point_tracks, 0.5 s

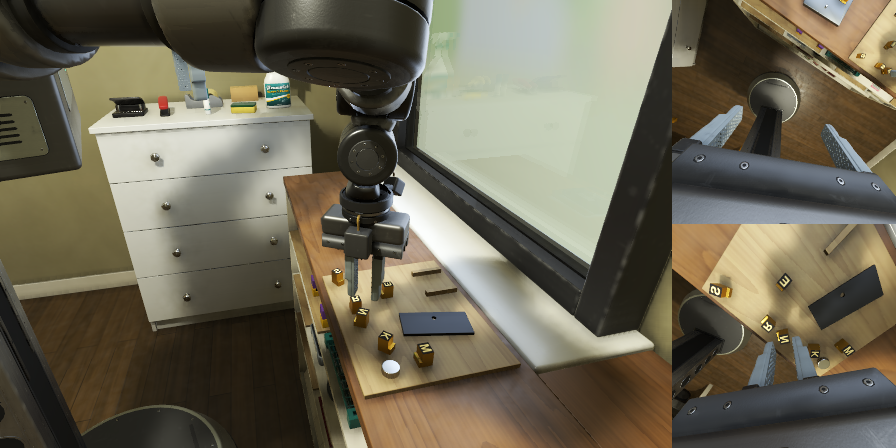R 42 94 592, 1 89 45, 94 14 -31, 24. L -247 -232 690, 2 89 45, 50 39 -78, 110. Camera 424, -2 -89 -45
0: (364.9, 213.5, 0.537)
1: (349.0, 284.6, 0.598)
2: (378.1, 290.3, 0.585)
10: (177.2, 7.4, 0.636)
11: (199.7, 92.1, 0.639)
12: (182.9, 82.6, 0.740)

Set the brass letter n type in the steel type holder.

0: (364.4, 220.4, 0.541)
1: (348.7, 290.4, 0.602)
2: (377.6, 296.2, 0.588)
10: (177.5, 7.5, 0.636)
11: (200.0, 92.1, 0.640)
12: (183.2, 82.6, 0.741)
